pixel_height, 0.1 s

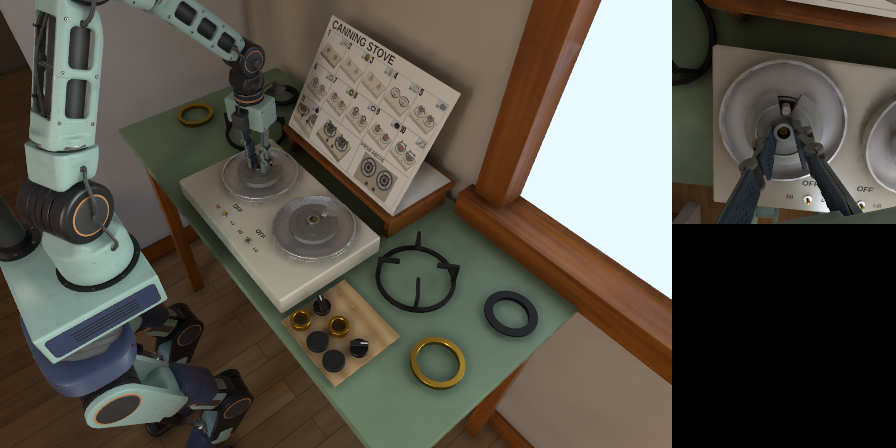R -183 788 895, 0 100 0, 87 0 -49, 25. Base. Camera 895, 1 75 66, 100 -1 0

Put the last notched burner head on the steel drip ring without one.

R258161107500500500514 B500500500
